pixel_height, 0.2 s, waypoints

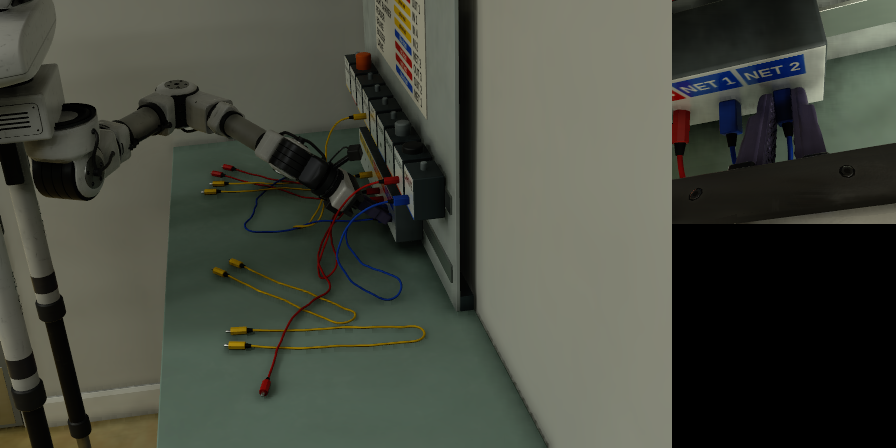R 44 798 1694, 77 63 11, 15 0 -99, 14. Base. Camera 871, -3 43 90, 100 6 0

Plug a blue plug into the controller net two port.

R382215071500500501514 B500500500
